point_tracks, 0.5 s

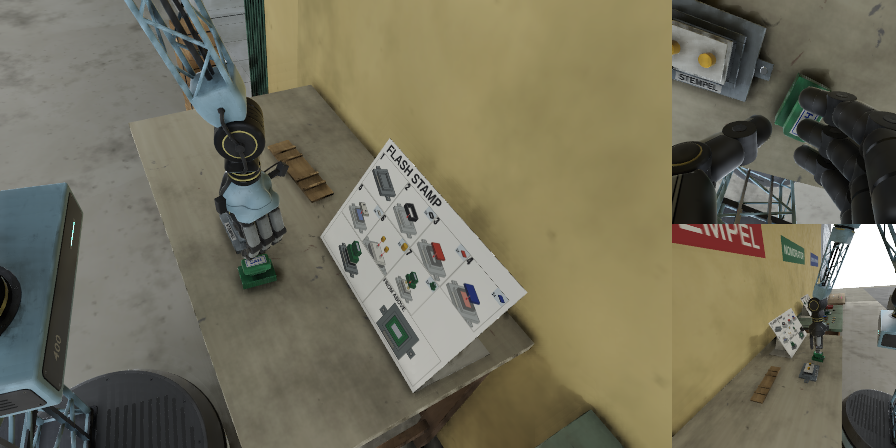R -180 27 903, -8 66 75, 70 57 -43, 22, tips 0 -23 176, 30 21 178, 0 22 178, -30 21 178. Base. Camera 1616, 8 -66 -75
0: (246.1, 195.9, 0.814)
1: (244.5, 230.0, 0.912)
2: (256.6, 241.5, 0.895)
3: (0.000, -0.023, 0.176)
4: (0.030, 0.021, 0.178)
5: (0.000, 0.022, 0.178)
6: (-0.030, 0.021, 0.178)
base: (0.000, 0.000, 0.000)

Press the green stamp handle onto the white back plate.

0: (249.6, 211.5, 0.806)
1: (251.2, 242.8, 0.908)
2: (256.7, 257.6, 0.884)
4: (0.030, 0.022, 0.178)
6: (-0.030, 0.022, 0.178)
